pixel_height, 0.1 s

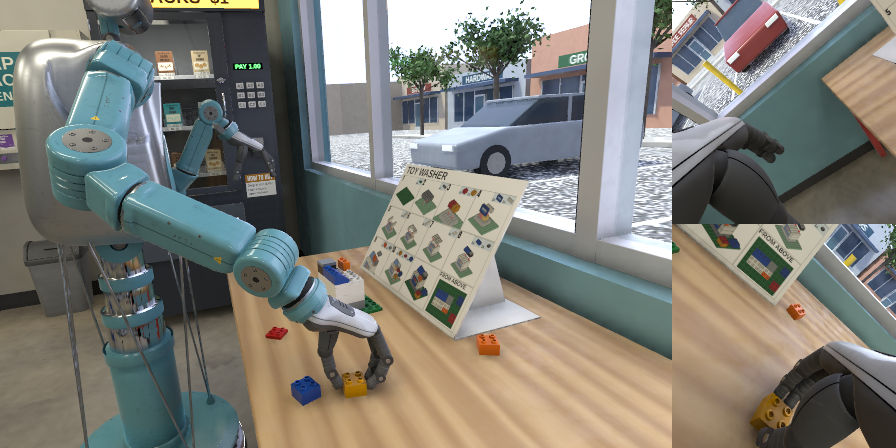R 2 363 541, 1 100 0, 99 -1 15, 32, tips 15 23 125, 21 70 125, 4 69 126. L -261 142 1290, 0 100 0, -88 0 -47, 96, tips 15 12 123, 21 -106 124, 4 -106 125. Base. Camera 385, -2 24 97, 100 7 0

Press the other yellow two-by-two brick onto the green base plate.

R353376021500500500495t501509498i500495499m500498499 L254174243 B500500500
